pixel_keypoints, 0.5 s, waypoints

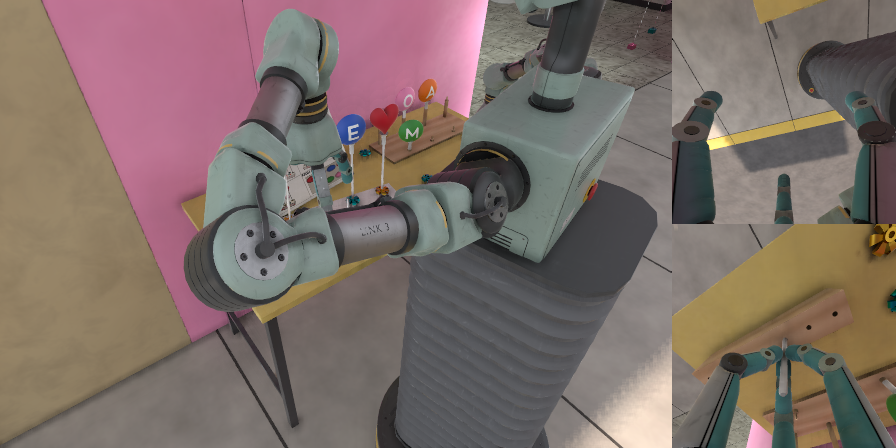R 536 -298 1622, 4 75 66, -90 -26 35, 5, tips 0 -10 146, 10 5 147, -8 4 147. L -35 -38 713, 4 75 66, 65 -52 55, 142, tips 0 82 147, 71 -41 147, -71 -41 147. Base. Camera 988, -4 -75 -66

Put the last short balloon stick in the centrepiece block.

R653304465650353468646352466t500501499i497499498m503499498 L471363499509428499440504499 B500500500
